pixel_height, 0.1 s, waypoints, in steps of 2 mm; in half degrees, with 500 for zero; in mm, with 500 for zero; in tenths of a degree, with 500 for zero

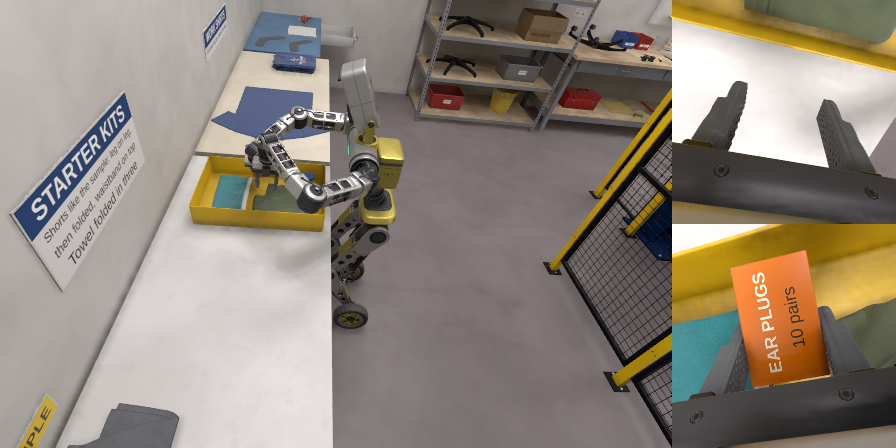R -264 1099 1515, 0 84 54, 100 0 -1, 54. L -181 947 1200, -5 100 0, 100 5 1, 60. Base. Camera 2010, 7 68 73, 99 -11 0

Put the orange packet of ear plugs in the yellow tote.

R258170450500498500495 L266185531500500500500 B499500500
